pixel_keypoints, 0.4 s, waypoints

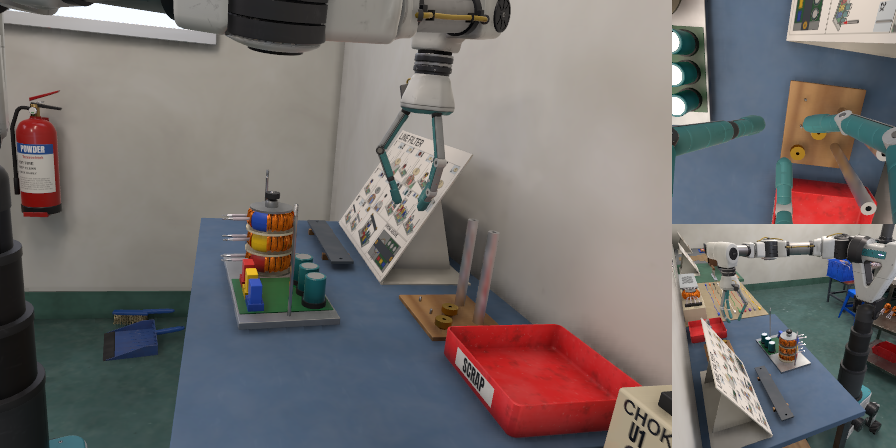R 131 -41 853, -9 96 28, 98 14 -15, 39, tips 0 -26 199, 22 13 199, -23 13 199. Base. Camera 373, 9 -96 -27

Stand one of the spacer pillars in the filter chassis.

R647356510615459506654465511t500500500i501501500m500500499 B500500500
